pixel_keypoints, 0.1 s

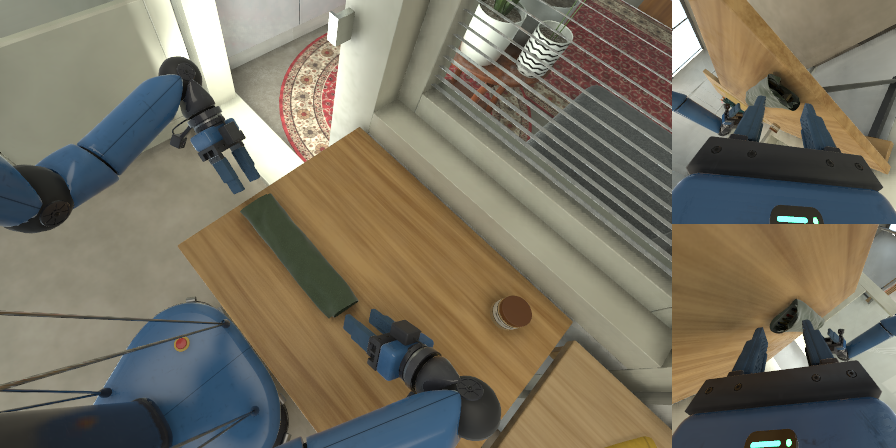R 50 178 620, -56 -28 78, -81 2 -58, 50. L -194 -92 720, 45 82 35, 35 -52 78, 50. Base. Camera 679, 9 -43 -90

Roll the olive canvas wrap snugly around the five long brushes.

R574701498538641497513645498 L376357499415426497402443497
